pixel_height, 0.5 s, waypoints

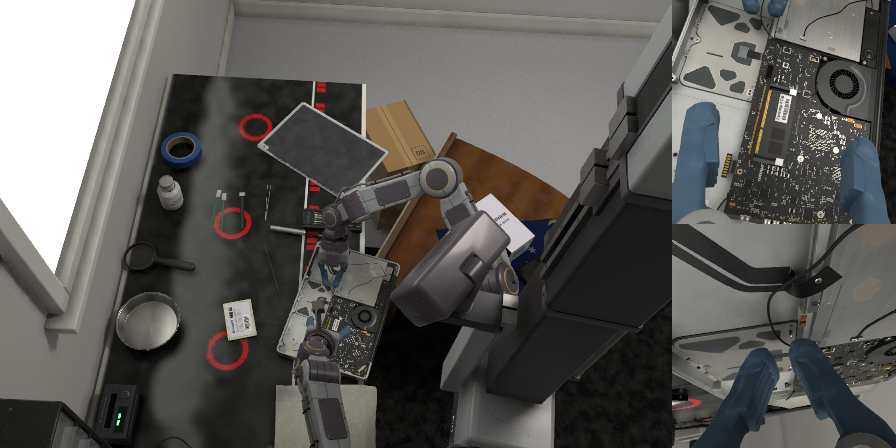R 49 1452 739, -6 81 -58, 99 0 -10, 8. L 40 1382 584, 21 70 69, 96 0 -29, 72. Base. Camera 1491, 4 85 53, 100 -4 0

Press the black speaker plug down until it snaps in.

R321273057513494501510 L327327109 B500500500
